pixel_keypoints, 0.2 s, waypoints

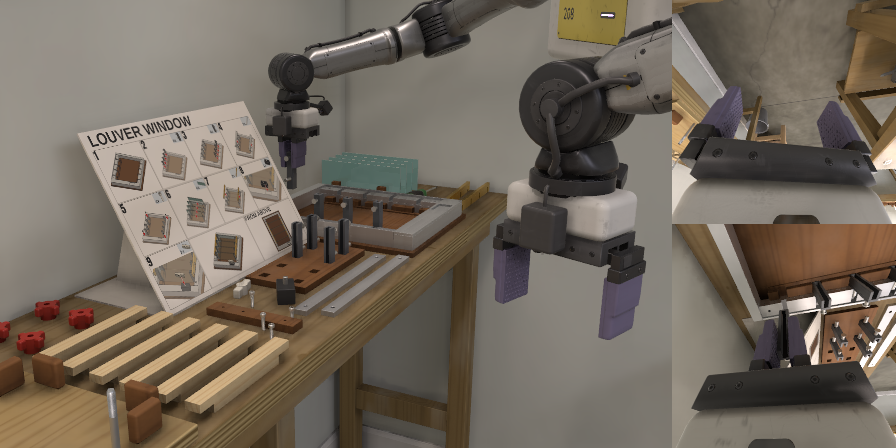R -86 -127 1526, 1 96 28, 88 13 -46, 14. L 197 68 670, 0 96 28, 66 21 -72, 94. Base. Camera 453, 0 -96 -28

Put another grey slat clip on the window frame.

R455344507450431507462433509 L734414500 B500500500
